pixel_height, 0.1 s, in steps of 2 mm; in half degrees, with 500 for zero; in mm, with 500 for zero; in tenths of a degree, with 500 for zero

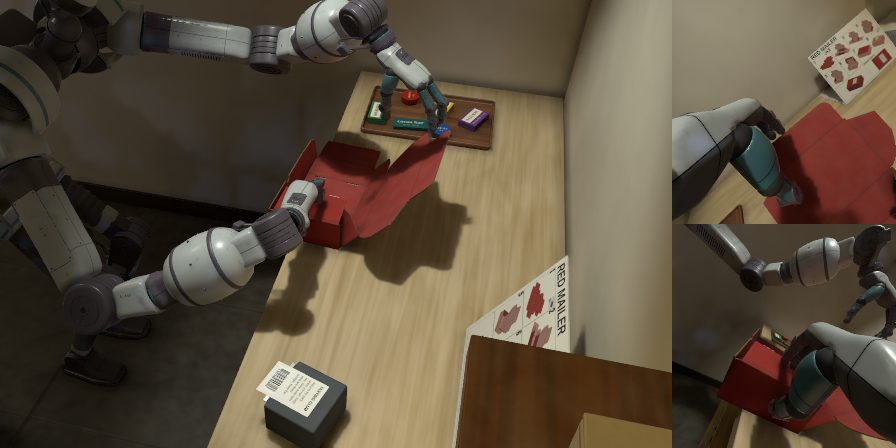R -48 1095 1238, 18 86 48, 29 -51 81, 67, tips 21 15 153, 30 101 155, 6 102 155. L 185 890 1341, 10 99 -7, -86 12 49, 99, tips 21 2 153, 30 -118 155, 6 -118 154. Base. Camera 1979, 1 67 74, 100 -2 0

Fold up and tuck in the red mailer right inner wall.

R306213442500500500499t500500500i500500500m500499499 L429126538500500498499t499499500i500500500m500500500 B500500500
